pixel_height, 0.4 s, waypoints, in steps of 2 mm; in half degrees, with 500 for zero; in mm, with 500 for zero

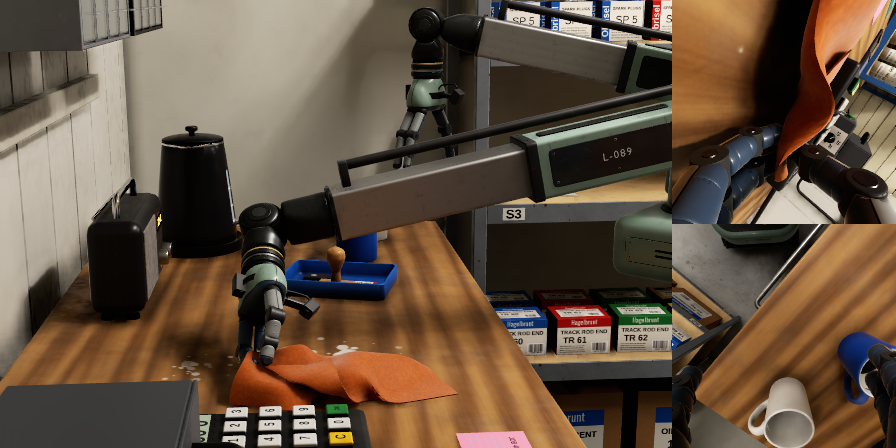R 167 302 1889, 0 100 0, -67 0 -74, 126, tips 0 -75 146, 12 74 147, -12 74 147. L -97 442 1189, 5 47 -88, 44 -80 -41, 0, tips 0 10 147, 12 -8 149, -12 -5 147. Camera 1365, 0 22 97, 100 1 0

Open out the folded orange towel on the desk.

R426155531 L271335476493493515500t500487494i500513495m500507497
